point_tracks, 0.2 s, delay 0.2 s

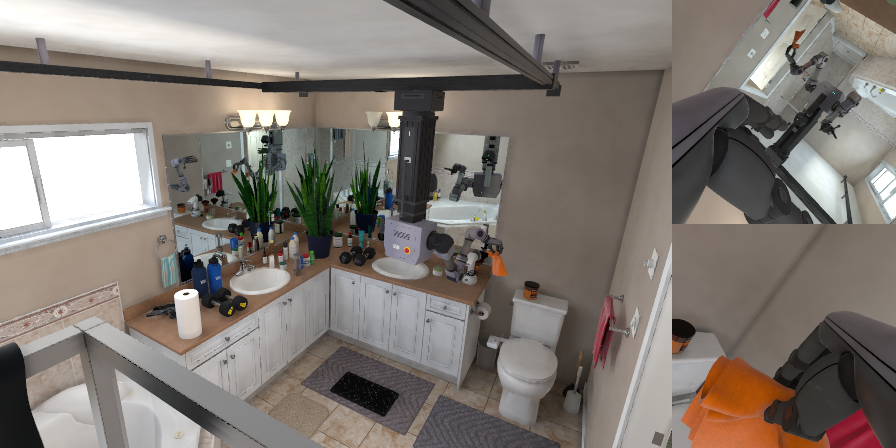R 1097 192 2590, 34 89 31, 93 -36 0, 11, tips 14 28 125, 21 53 126, 5 53 128, -11 50 123, -28 48 110. L 560 -291 2997, 1 -42 91, -98 -18 -8, 96, tips 15 12 123, 26 -103 125, 5 -106 125, -16 -106 122, -40 -102 103. Base. Camera 2222, 1 -96 -29
0: (492.2, 235.7, 2.552)
1: (493.9, 252.0, 2.590)
2: (498.0, 250.4, 2.590)
3: (0.014, 0.028, 0.125)
4: (0.021, 0.053, 0.126)
5: (0.005, 0.053, 0.128)
6: (-0.011, 0.050, 0.123)
7: (-0.028, 0.048, 0.110)
10: (408.6, 191.4, 2.888)
11: (398.9, 184.8, 2.993)
12: (413.1, 187.5, 3.002)
13: (0.015, 0.012, 0.123)
14: (0.026, -0.103, 0.125)
15: (0.005, -0.106, 0.125)
16: (-0.016, -0.106, 0.122)
17: (-0.040, -0.102, 0.103)
base: (0.000, 0.000, 0.000)

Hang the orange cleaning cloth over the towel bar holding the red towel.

0: (492.0, 235.7, 2.554)
1: (494.3, 251.7, 2.591)
2: (497.1, 250.6, 2.591)
3: (0.020, 0.071, 0.105)
4: (0.019, 0.026, 0.113)
5: (0.005, 0.036, 0.118)
6: (-0.011, 0.047, 0.122)
7: (-0.029, 0.049, 0.109)
10: (408.4, 191.3, 2.889)
11: (398.8, 184.7, 2.993)
12: (413.0, 187.4, 3.002)
14: (0.026, -0.105, 0.124)
base: (-0.034, -0.075, -0.086)
